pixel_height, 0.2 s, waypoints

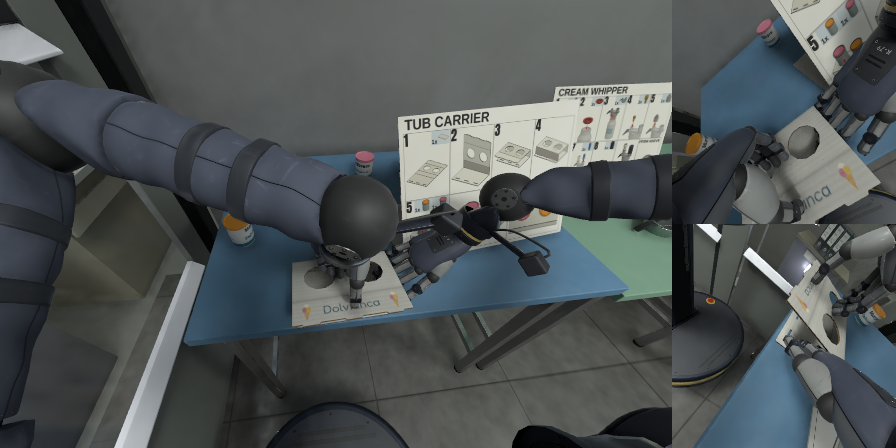R 187 435 259, 14 99 3, -98 14 -14, 30, tips 55 104 74, 27 144 97, 4 154 100, -18 144 99, -41 122 84. L 24 357 209, 4 97 -22, 15 -23 -96, 50, tips 15 -13 124, 21 -79 125, 4 -78 125, -13 -81 121, -27 -82 109. Base. Camera 439, 0 71 70, 100 0 0

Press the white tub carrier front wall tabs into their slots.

R426283000500501492485t500500500i500500500m501477520r500502498l497501498 L348282076510500502503t500500500i500497501m500496501r501501500l500500500 B500500500
